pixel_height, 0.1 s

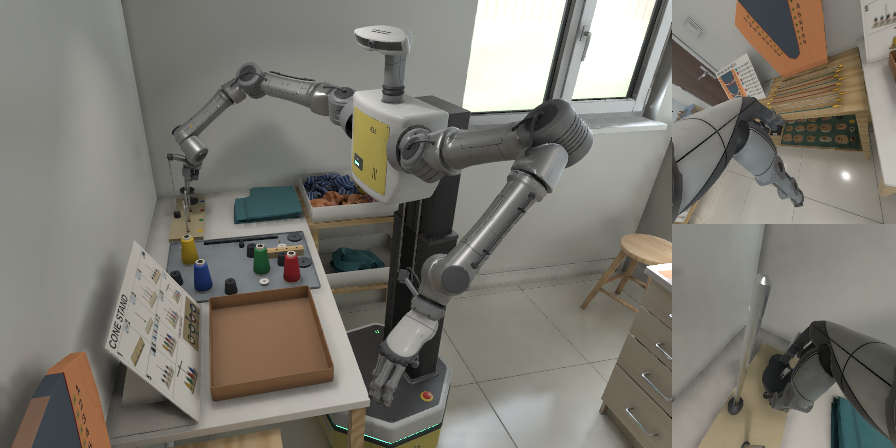R -589 821 1756, -21 98 -4, -21 0 98, 33, tips 13 15 134, 17 81 135, 7 47 73, -11 45 65. L 133 734 687, 0 100 0, 67 0 74, 104, tips 9 10 133, 25 -112 135, 6 -113 135, -11 -113 131. Base. Camera 948, 1 49 87, 100 -2 0

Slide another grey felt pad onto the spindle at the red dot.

R187191105499500508486t498505499i500496500m500500500r500500500 L394376214 B500500500
